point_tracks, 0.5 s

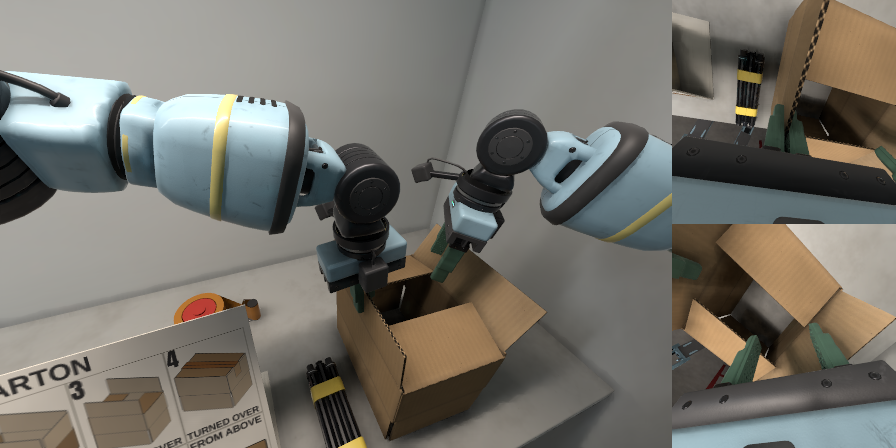R 176 62 443, -19 79 59, 29 -52 80, 62. L 42 122 407, 8 81 58, 93 -27 24, 3. Base. Head 0 34. Camera 1366, 0 -83 -56
0: (473.5, 200.2, 0.373)
1: (438.7, 275.5, 0.410)
2: (437.6, 244.9, 0.476)
10: (360.1, 242.6, 0.337)
11: (368.2, 298.6, 0.410)
12: (355.1, 303.4, 0.404)
base: (0.000, 0.000, 0.000)
head: (-0.001, 0.599)

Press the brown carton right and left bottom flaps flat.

0: (482.2, 205.5, 0.370)
1: (455.4, 290.6, 0.390)
2: (432.1, 245.6, 0.479)
10: (359.9, 242.8, 0.337)
11: (367.5, 298.9, 0.409)
12: (356.0, 303.3, 0.405)
head: (-0.002, 0.600)
